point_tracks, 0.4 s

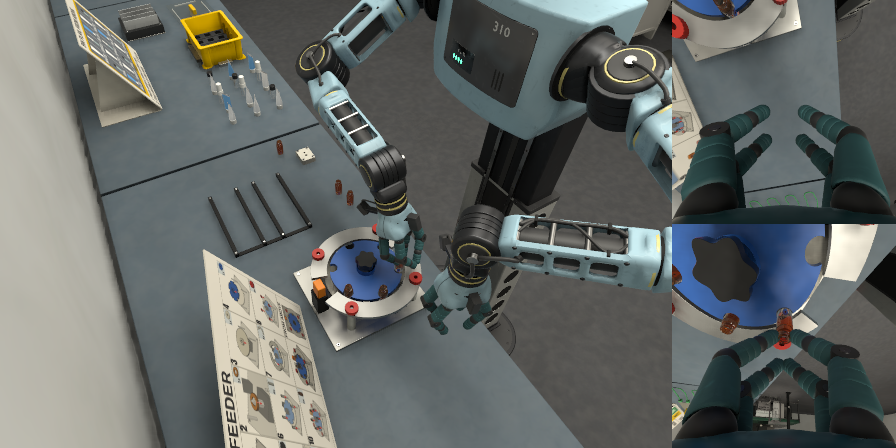R 146 71 958, 29 77 57, 62 -60 50, 9, tips 18 -12 131, 19 13 130, -19 5 130, -19 -7 131. L 202 161 809, 2 65 76, 98 -17 12, 28, tips 19 22 131, 19 -22 132, -19 -22 131, -19 22 131. Base. Camera 1753, -2 -65 -76
0: (393.3, 211.4, 0.890)
1: (402.0, 261.7, 0.950)
2: (409.6, 252.9, 0.965)
3: (0.018, -0.012, 0.131)
4: (0.019, 0.013, 0.130)
5: (-0.019, 0.005, 0.130)
6: (-0.019, -0.007, 0.131)
10: (464.3, 276.7, 0.718)
11: (464.4, 312.8, 0.812)
12: (438.1, 318.2, 0.806)
13: (0.019, 0.022, 0.131)
14: (0.019, -0.022, 0.132)
15: (-0.019, -0.022, 0.131)
16: (-0.019, 0.022, 0.131)
base: (0.000, 0.000, 0.000)

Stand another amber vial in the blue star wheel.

0: (393.3, 212.5, 0.893)
1: (403.1, 261.2, 0.956)
2: (408.4, 255.1, 0.966)
3: (0.018, -0.008, 0.129)
4: (0.019, 0.006, 0.128)
5: (-0.019, -0.001, 0.127)
6: (-0.019, 0.000, 0.128)
10: (464.3, 276.8, 0.718)
11: (464.5, 312.9, 0.812)
12: (438.1, 318.3, 0.806)
14: (0.019, -0.023, 0.132)
15: (-0.019, -0.021, 0.131)
16: (-0.019, 0.021, 0.131)
